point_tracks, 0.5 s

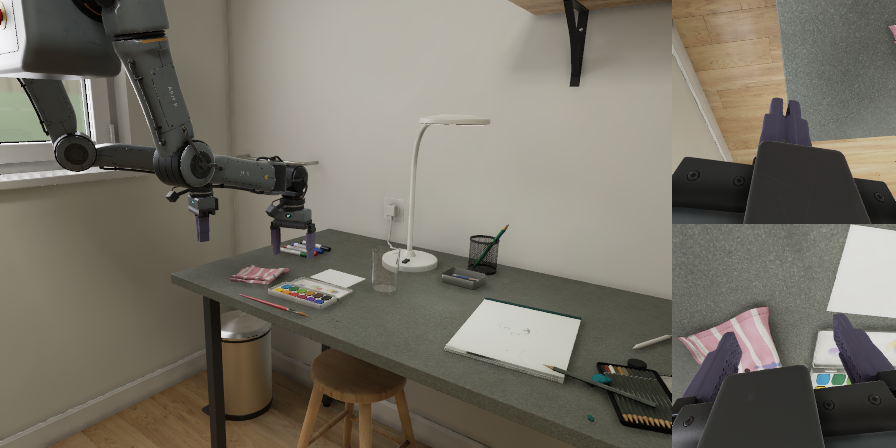R -119 78 1318, -1 97 23, 93 9 -36, 94. L -391 38 1392, -1 97 24, 56 20 -80, 5. Base. Camera 1199, 1 -97 -23
0: (291.6, 208.7, 1.290)
1: (274.2, 248.6, 1.338)
2: (310.9, 253.1, 1.297)
10: (200.0, 195.8, 1.364)
11: (203.7, 236.9, 1.382)
12: (200.8, 235.0, 1.402)
base: (0.000, 0.000, 0.000)

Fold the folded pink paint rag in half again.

0: (271.2, 210.5, 1.309)
1: (265.0, 249.8, 1.358)
2: (279.6, 254.3, 1.315)
10: (199.7, 195.9, 1.364)
11: (203.4, 237.1, 1.381)
12: (200.3, 235.0, 1.403)
